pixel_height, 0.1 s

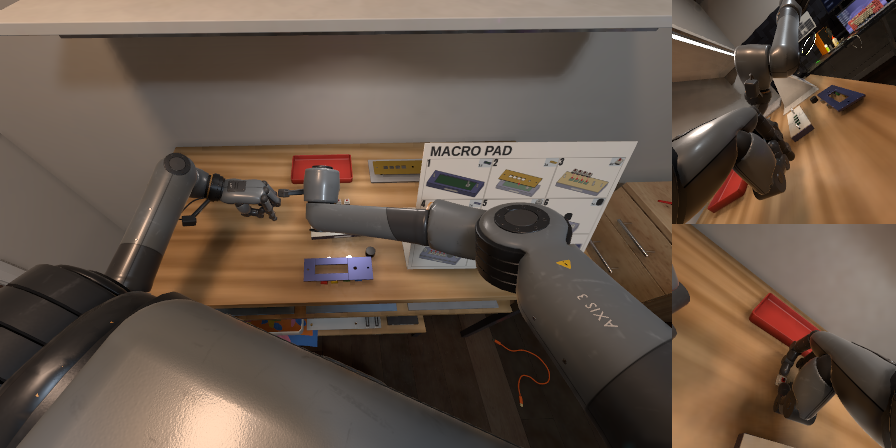R -38 589 477, 0 100 3, 8 -3 100, 3, tips 17 31 108, 25 57 109, 6 45 63, -14 43 57. L -165 545 396, 40 91 4, -91 41 -10, 0, tips 23 -44 81, 23 -47 124, 6 -44 75, -13 -41 67. Head 22 56. Camera 596, 0 83 56, 100 0 0

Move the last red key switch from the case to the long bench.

R322201005500500500497t501506498i499493497m500499501r500500500 L272214051t500500500i500501500m500500501r500500500
